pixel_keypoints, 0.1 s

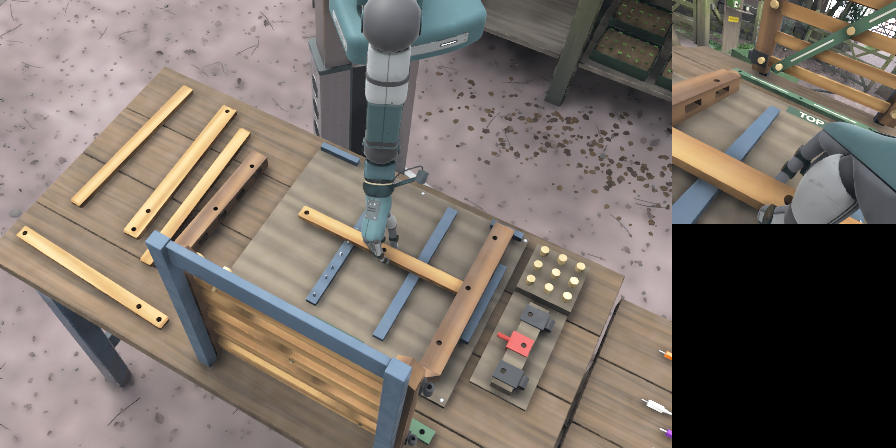R 114 61 1561, 33 66 68, -52 73 -45, 13, tips 16 27 124, 17 65 126, 7 45 62. Base. Camera 1397, 0 -53 -85

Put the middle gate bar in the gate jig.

R536486500555536497551546501t502523493i503477492m500500500 B500500500
